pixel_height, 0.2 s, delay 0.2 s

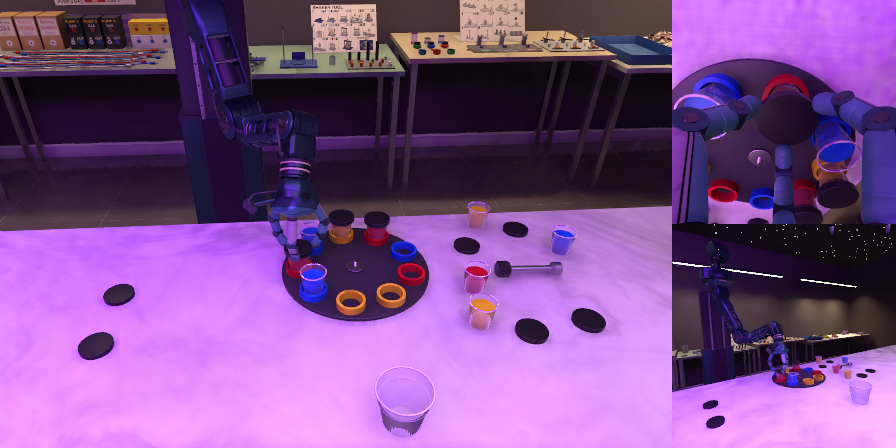R -80 595 844, 0 100 1, 9 -1 100, 56, tips 0 -33 153, 33 19 152, -33 19 152. Base. Camera 671, 0 54 84, 100 0 0

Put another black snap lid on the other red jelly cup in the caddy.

R297245075500500500502t500499500i501501500m499501500 B500500500
